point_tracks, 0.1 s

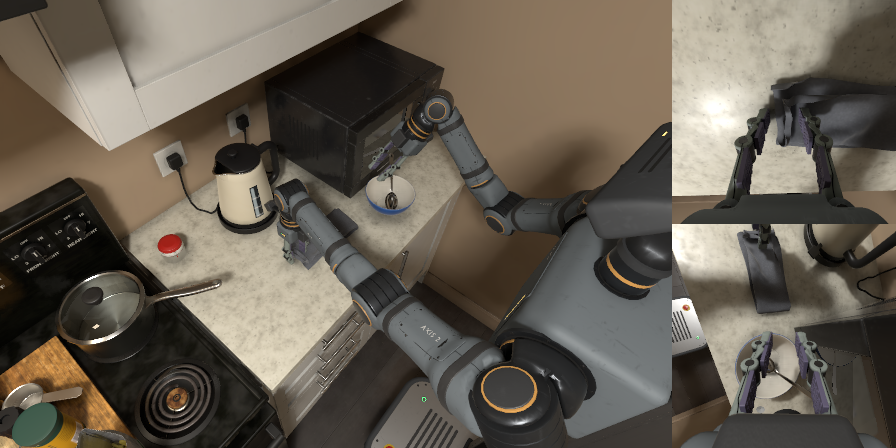R 119 -148 1056, -54 56 63, -49 -81 31, 31. L -109 78 1073, -3 62 78, 65 -58 49, 40. Camera 1816, 4 -63 -78
0: (407.6, 137.6, 0.981)
1: (383.7, 175.9, 1.048)
2: (373.8, 161.5, 1.064)
10: (293.2, 224.3, 0.979)
11: (303.0, 244.7, 1.088)
12: (287.7, 258.1, 1.058)

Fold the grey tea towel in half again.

0: (407.3, 137.5, 0.981)
1: (383.5, 175.8, 1.048)
2: (373.6, 161.4, 1.064)
10: (293.4, 225.2, 0.983)
11: (298.3, 249.9, 1.081)
12: (292.4, 255.1, 1.069)
